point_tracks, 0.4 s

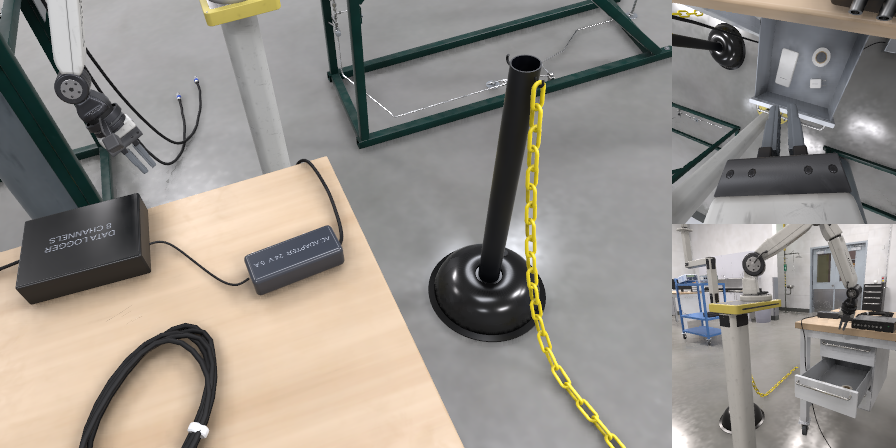R -366 -115 1084, 47 67 57, -75 65 -14, 8. Camera 1084, -10 -65 -75
0: (100.6, 114.5, 1.015)
1: (150.7, 158.6, 1.086)
2: (139.1, 167.8, 1.082)

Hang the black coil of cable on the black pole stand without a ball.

0: (91.4, 105.2, 0.911)
1: (135.5, 160.4, 0.989)
2: (125.7, 166.8, 0.982)
